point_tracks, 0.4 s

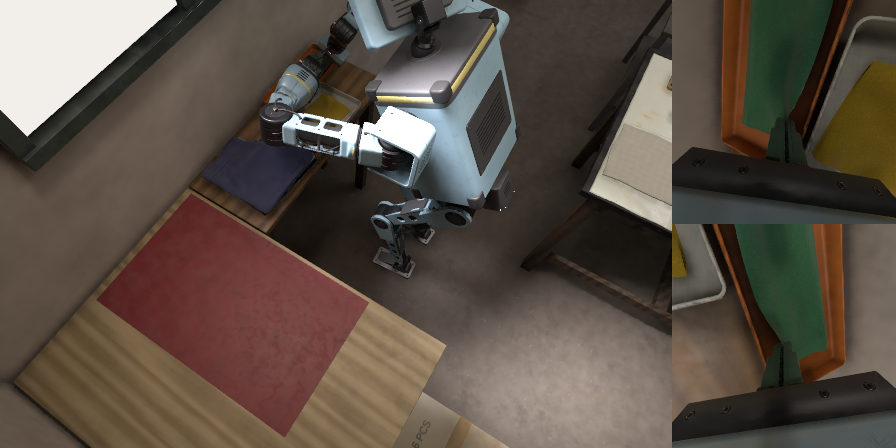R -43 -611 1779, -33 21 92, -77 -62 -14, 2. L -149 -459 1707, -33 21 92, 78 62 13, 2. Base. Camera 1364, 0 -44 -90
0: (334.2, 45.8, 1.668)
1: (326.1, 65.3, 1.780)
2: (321.6, 61.5, 1.777)
10: (303.1, 81.8, 1.596)
11: (296.9, 99.9, 1.708)
12: (292.2, 96.0, 1.705)
base: (0.000, 0.000, 0.000)

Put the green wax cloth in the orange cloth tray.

0: (332.6, 44.7, 1.667)
1: (326.1, 65.6, 1.780)
2: (318.6, 59.1, 1.775)
10: (301.7, 80.6, 1.595)
11: (297.2, 100.2, 1.708)
12: (289.1, 93.4, 1.703)
